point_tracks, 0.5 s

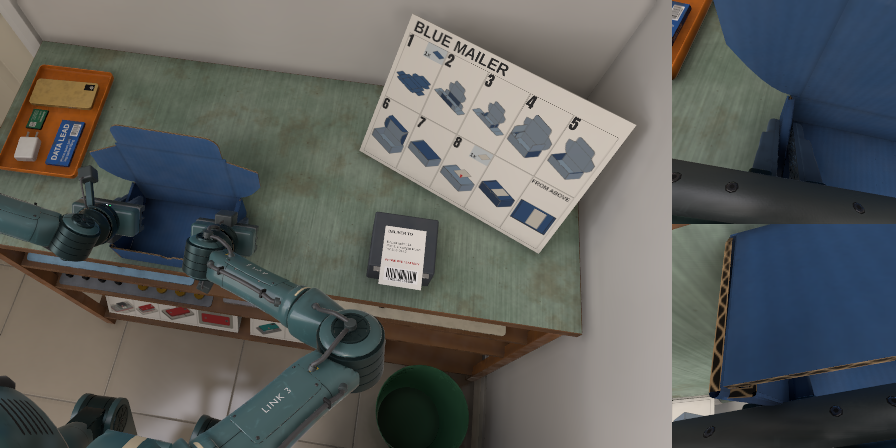R -190 -2 1048, 10 -26 96, -99 -14 6, 9. L -396 -44 1036, 7 -31 95, 99 16 -2, 12. Base. Camera 984, 1 -40 -92
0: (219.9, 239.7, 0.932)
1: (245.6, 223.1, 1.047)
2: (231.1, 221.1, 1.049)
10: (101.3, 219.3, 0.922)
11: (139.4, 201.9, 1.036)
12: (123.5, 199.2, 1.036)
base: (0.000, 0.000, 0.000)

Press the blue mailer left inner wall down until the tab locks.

0: (220.9, 242.2, 0.936)
1: (244.4, 224.1, 1.050)
2: (234.5, 222.8, 1.052)
10: (102.2, 219.4, 0.923)
11: (137.9, 201.7, 1.037)
12: (125.5, 199.7, 1.037)
